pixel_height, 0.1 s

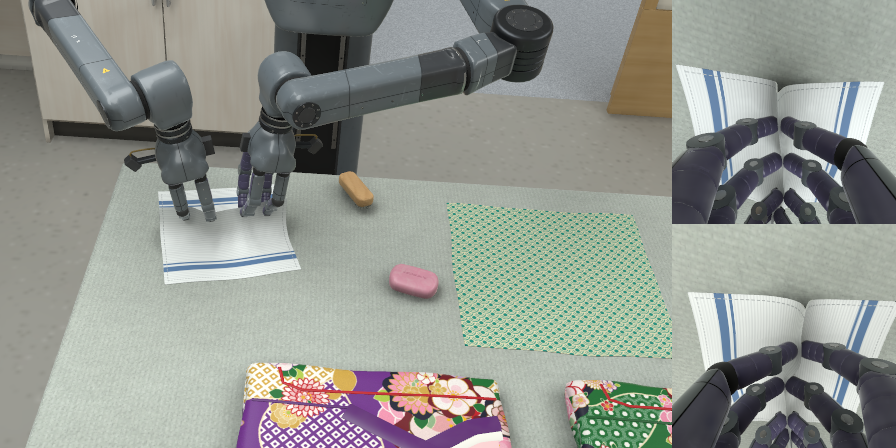R -179 974 1157, 17 99 4, -27 0 96, 0, tips 22 5 172, 22 25 174, -22 10 178, -22 -9 177. L -74 975 1188, -17 99 -4, 26 0 -96, 0, tips 22 4 177, 22 -14 176, -22 -10 177, -22 8 177. Camera 1034, 5 65 76, 100 -8 0

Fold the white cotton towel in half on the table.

R195200087500500500499t500507496i500487496m500470485r500529485 L255193088500500500501t500482491i500524489m500528486r500473486
